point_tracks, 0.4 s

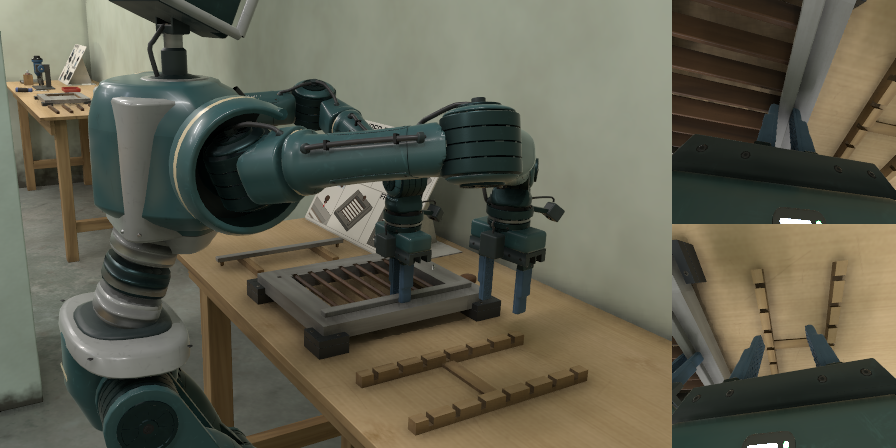R 260 116 1127, -1 96 29, 60 24 -76, 58. L 114 122 1276, -1 96 30, 48 26 -84, 17. Base. Camera 1344, 1 -96 -29
0: (507.4, 224.0, 1.092)
1: (482.2, 289.6, 1.157)
2: (521.0, 305.4, 1.097)
10: (401.9, 227.4, 1.241)
11: (405.2, 295.5, 1.261)
12: (393.7, 288.4, 1.292)
base: (0.000, 0.000, 0.000)

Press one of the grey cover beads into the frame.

0: (508.4, 224.4, 1.092)
1: (483.0, 289.8, 1.157)
2: (521.8, 305.8, 1.098)
10: (402.3, 225.8, 1.239)
11: (402.7, 292.4, 1.266)
12: (396.4, 288.6, 1.283)
